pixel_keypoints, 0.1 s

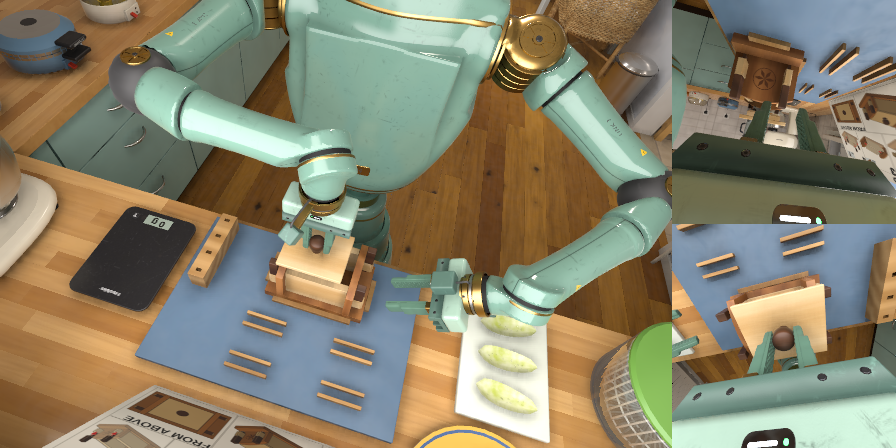R -32 33 690, -9 58 81, -96 -28 9, 27. L 106 122 685, -83 10 55, -29 77 -57, 36. Base. Camera 758, 9 -58 -81

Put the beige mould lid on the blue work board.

R459473479468541482448532481 L629603500 B500500500
